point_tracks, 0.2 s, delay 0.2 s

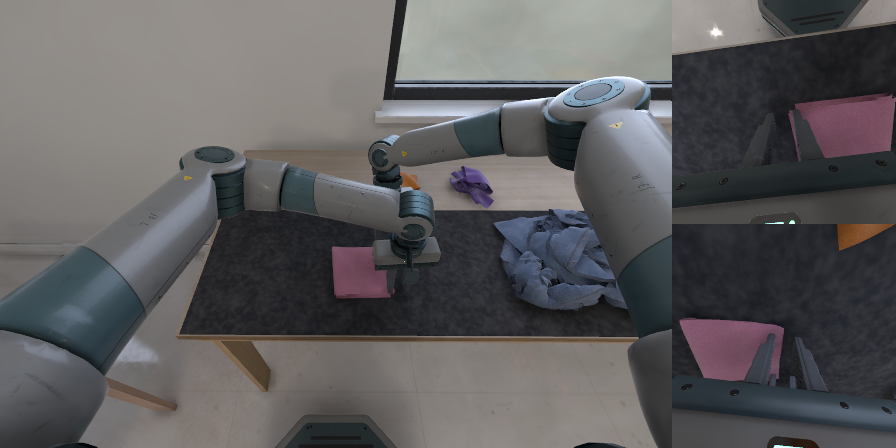R 137 66 753, 8 87 49, 100 -7 -3, 28. L 153 154 685, 7 65 76, -100 7 3, 28. Base. Head 0 49. Camera 638, 0 -66 -76
0: (386.4, 207.7, 0.694)
1: (376.9, 247.9, 0.754)
2: (394.8, 246.7, 0.753)
10: (402.8, 258.5, 0.594)
11: (387.4, 286.2, 0.686)
12: (407.0, 285.1, 0.684)
base: (0.000, 0.000, 0.000)
head: (0.000, 0.851)

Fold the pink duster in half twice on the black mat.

0: (390.1, 195.0, 0.662)
1: (379.9, 237.8, 0.724)
2: (398.4, 235.9, 0.724)
10: (404.4, 251.8, 0.574)
11: (388.4, 281.5, 0.665)
12: (408.7, 280.2, 0.664)
